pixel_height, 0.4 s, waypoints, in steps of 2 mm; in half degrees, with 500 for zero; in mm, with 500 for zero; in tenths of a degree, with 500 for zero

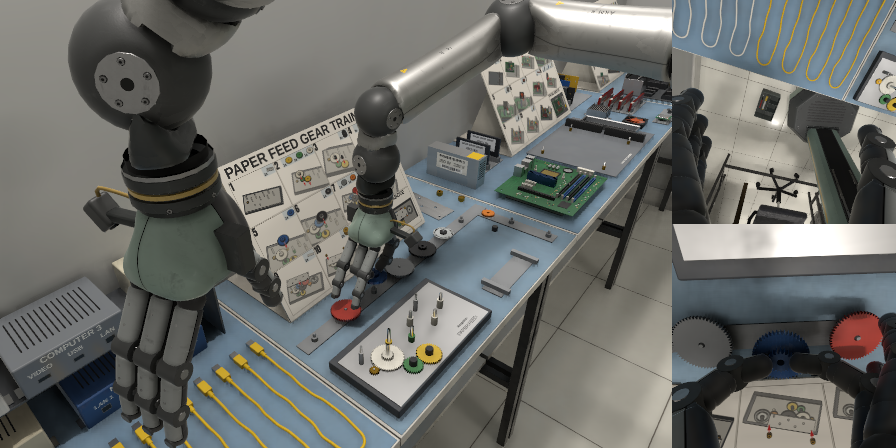R 41 578 703, -3 100 -3, -65 -4 -76, 13, tips 0 -18 129, 23 83 143, 0 12 131, -23 82 143. L -115 305 286, 0 100 0, 49 0 87, 126, tips 0 76 145, 23 -74 147, 0 -74 147, -23 -74 147. Base. Camera 1426, -3 55 84, 100 5 0

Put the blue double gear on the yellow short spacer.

R375266440501485500487t500504498i500500500m500494498r500500500 L218345560 B500500500
